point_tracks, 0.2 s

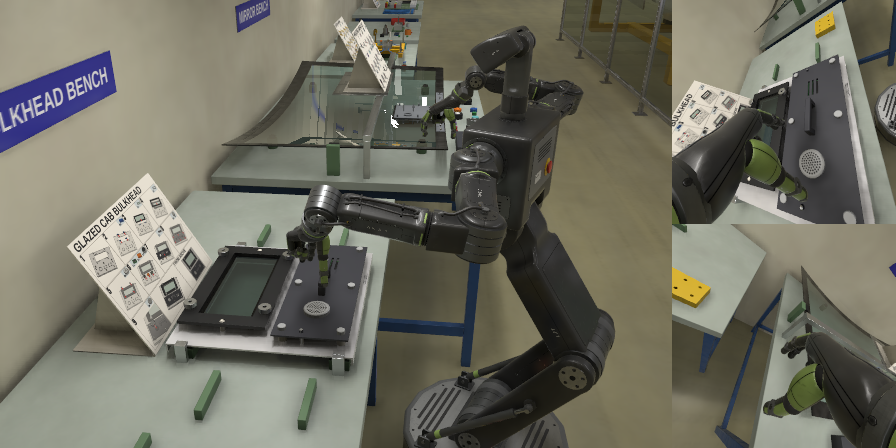R 352 -309 2130, 1 90 43, -93 -15 33, 81, tips 15 -1 125, 24 94 126, 7 95 125, -10 40 66, -21 40 59. L -46 97 1357, 0 90 43, 36 40 -84, 96, tips 15 13 123, 23 -104 125, 6 -106 126, -10 -40 66, -21 -39 60. Base. Camera 846, -1 -90 -43
0: (440.2, 98.0, 2.078)
1: (452.6, 134.2, 2.114)
2: (423.6, 131.2, 2.147)
3: (0.015, -0.001, 0.125)
4: (0.024, 0.094, 0.126)
5: (0.007, 0.095, 0.125)
6: (-0.010, 0.040, 0.066)
7: (-0.021, 0.040, 0.059)
10: (312.8, 217.7, 1.305)
11: (323.1, 280.3, 1.308)
12: (305.3, 255.6, 1.406)
13: (0.015, 0.013, 0.123)
14: (0.023, -0.104, 0.125)
15: (0.006, -0.106, 0.126)
16: (-0.010, -0.040, 0.066)
17: (-0.021, -0.039, 0.060)
base: (0.000, 0.000, 0.000)

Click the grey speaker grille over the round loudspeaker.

0: (440.1, 98.0, 2.079)
1: (452.5, 134.2, 2.114)
2: (423.5, 131.2, 2.147)
3: (0.015, -0.002, 0.125)
5: (0.007, 0.094, 0.125)
10: (313.7, 203.4, 1.312)
11: (321.8, 266.2, 1.314)
12: (309.0, 241.9, 1.414)
13: (0.016, 0.013, 0.123)
14: (0.024, -0.105, 0.124)
15: (0.006, -0.107, 0.126)
